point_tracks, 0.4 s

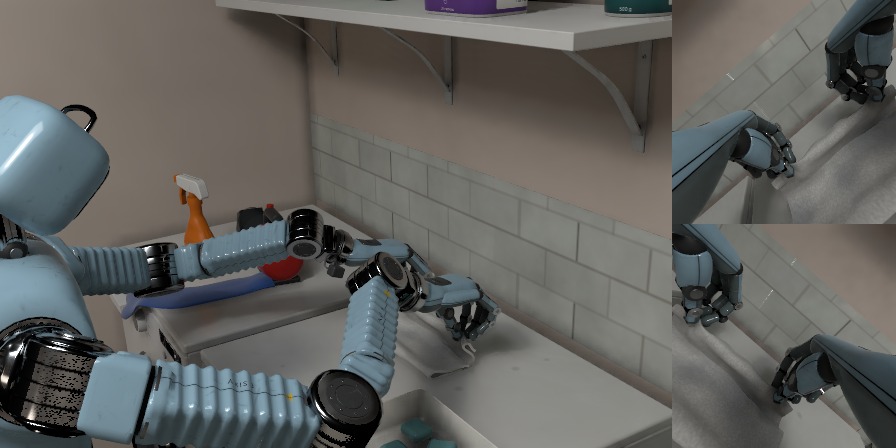R 216 180 1342, 20 88 43, 79 -40 46, 0, tips 16 78 127, 25 94 128, 6 94 128, -11 90 122, -28 93 107. L 136 133 1479, 22 89 39, -90 33 -26, 0, tips 16 -81 126, 25 -97 127, 6 -97 128, -11 -91 122, -28 -94 106. Camera 695, -6 -94 -34
0: (451.5, 267.7, 1.291)
1: (456.7, 330.4, 1.337)
2: (465.0, 325.0, 1.346)
3: (0.016, 0.078, 0.127)
4: (0.025, 0.094, 0.128)
5: (0.006, 0.094, 0.128)
6: (-0.011, 0.090, 0.122)
7: (-0.028, 0.093, 0.107)
10: (394.8, 237.2, 1.432)
11: (402.0, 295.3, 1.477)
12: (411.3, 291.5, 1.482)
13: (0.016, -0.081, 0.126)
14: (0.025, -0.097, 0.127)
15: (0.006, -0.097, 0.128)
16: (-0.011, -0.091, 0.122)
17: (-0.028, -0.094, 0.106)

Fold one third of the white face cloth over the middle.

0: (444.0, 271.4, 1.282)
1: (451.4, 333.0, 1.332)
2: (459.7, 327.1, 1.341)
3: (0.017, 0.086, 0.124)
4: (0.025, 0.090, 0.127)
5: (0.006, 0.091, 0.127)
7: (-0.028, 0.093, 0.106)
10: (387.5, 240.5, 1.426)
11: (397.3, 297.9, 1.472)
12: (406.6, 293.7, 1.477)
13: (0.017, -0.086, 0.124)
14: (0.024, -0.093, 0.126)
15: (0.006, -0.094, 0.127)
